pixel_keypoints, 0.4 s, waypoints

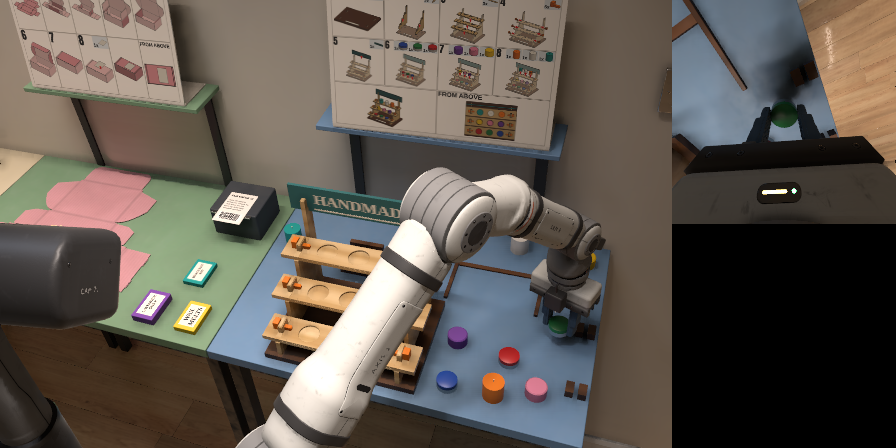R 412 183 1306, 11 74 66, 75 38 -55, 37. Base. Camera 1090, -11 -75 -66

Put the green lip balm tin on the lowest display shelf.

R665561456657629450667634467 B500500500
